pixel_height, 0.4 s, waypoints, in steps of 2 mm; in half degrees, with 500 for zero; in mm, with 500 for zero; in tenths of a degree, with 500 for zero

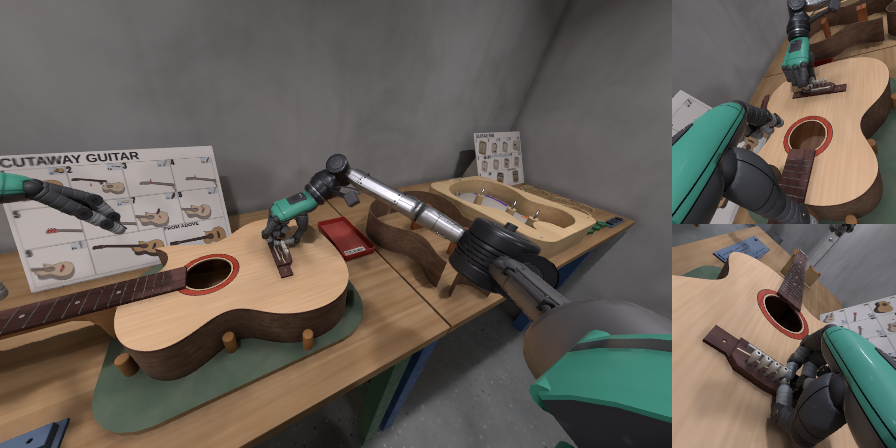R -106 334 417, -22 97 -11, -86 -25 -44, 0, tips 17 38 105, 18 60 108, 6 43 74, -10 41 66, -21 40 59. L -327 201 213, 27 96 7, -50 20 -84, 96, tips 15 12 123, 21 -106 124, 4 -106 125, -13 -107 122, -28 -104 102. Base. Camera 1303, 3 54 84, 100 -6 0

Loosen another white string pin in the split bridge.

R280247483500500500500t502511493i503486492m500500497r500500497l500500497 L061253551 B500500500
